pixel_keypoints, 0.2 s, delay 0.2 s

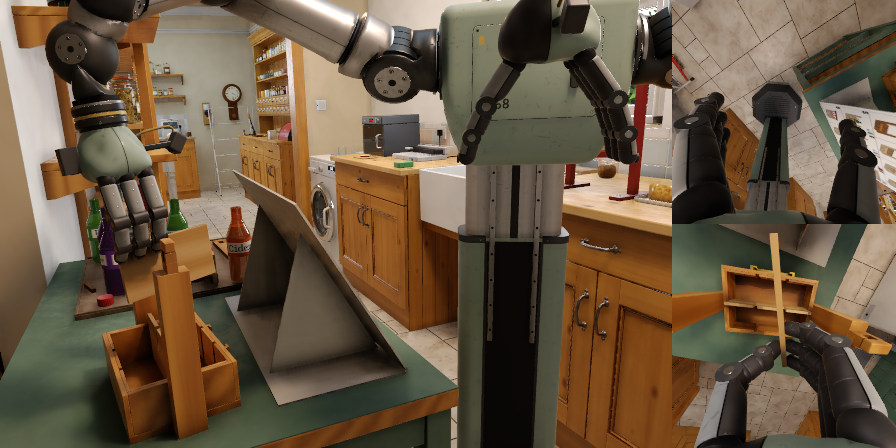R -253 27 624, 18 96 21, 68 3 -74, 0, tips 0 -10 144, 23 7 146, 0 7 147, -23 7 146. L 214 -79 513, 5 97 23, -97 -1 23, 126, tips 0 76 145, 23 -74 147, 0 -74 147, -23 -74 147. Base. Camera 1227, -5 -97 -23

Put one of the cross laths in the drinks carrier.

R264458493288596490290600486t500528483i500485493m500481491r500485492 L709201500631388500781382500 B500500500
